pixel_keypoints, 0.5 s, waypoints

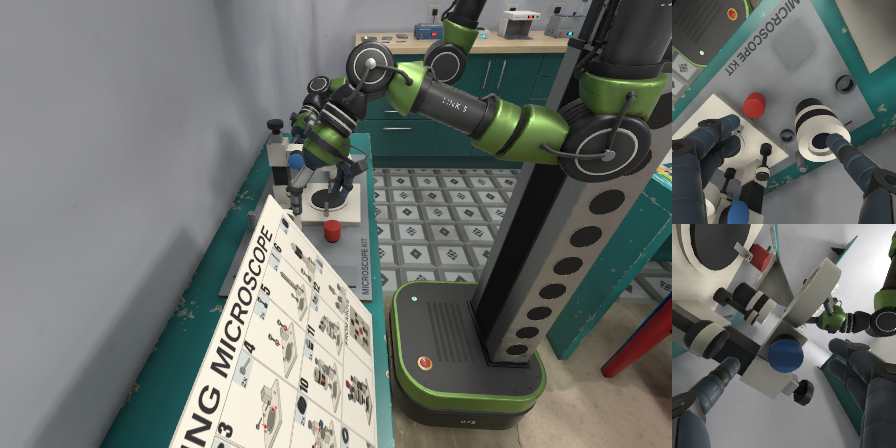R -89 -203 808, -1 63 -77, 65 -58 -48, 90, tips 0 -54 146, 12 53 147, -12 53 148. L -31 -49 614, -14 71 70, -75 39 -54, 87, tips 0 52 145, 12 -52 147, -12 -52 147. Base. Camera 1279, -2 -79 -62

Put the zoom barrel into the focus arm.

R478311507460371554494336534t500490499i500510500m500510499 L435387519418489505469458498t500501500i500499500m500499500 B500500500
